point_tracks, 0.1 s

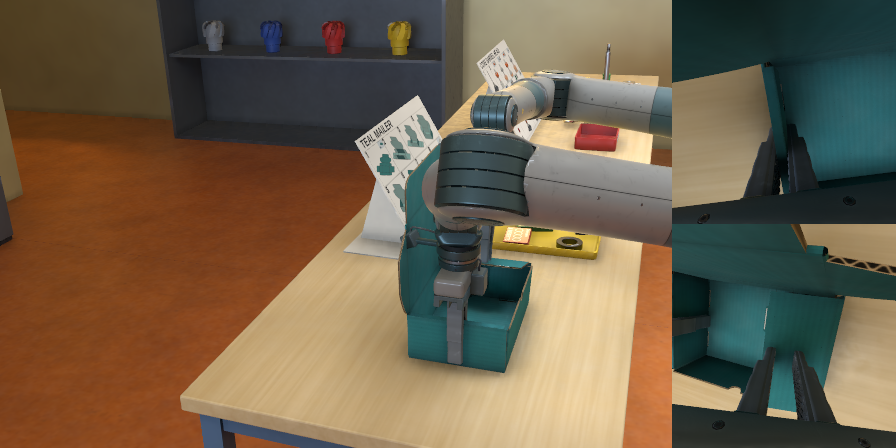R 274 57 1445, -5 99 13, 36 -10 93, 22. L 203 217 1308, 4 92 38, 37 -37 85, 9. Base. Camera 1511, -5 -92 -38
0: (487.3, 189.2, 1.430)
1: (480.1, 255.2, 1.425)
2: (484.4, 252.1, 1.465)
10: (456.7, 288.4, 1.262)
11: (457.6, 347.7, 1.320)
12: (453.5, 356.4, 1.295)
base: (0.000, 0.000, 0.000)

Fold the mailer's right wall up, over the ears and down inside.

0: (487.1, 189.3, 1.425)
1: (480.5, 256.2, 1.428)
2: (486.3, 248.7, 1.479)
10: (456.5, 289.6, 1.263)
11: (457.4, 349.6, 1.319)
12: (454.1, 356.9, 1.298)
